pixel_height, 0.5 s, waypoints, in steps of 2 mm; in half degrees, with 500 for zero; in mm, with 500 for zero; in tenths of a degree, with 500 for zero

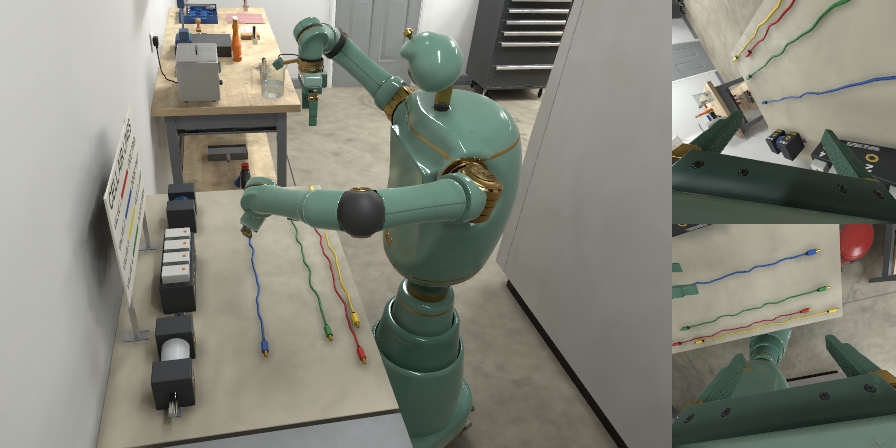R -43 597 1412, 0 100 0, -20 0 98, 110. L -154 782 1167, -10 70 71, -47 60 -65, 110. Base. Camera 1843, 3 57 82, 100 -5 0

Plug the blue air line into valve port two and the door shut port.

R308112623500500500500 L267264491442557512500 B500500500
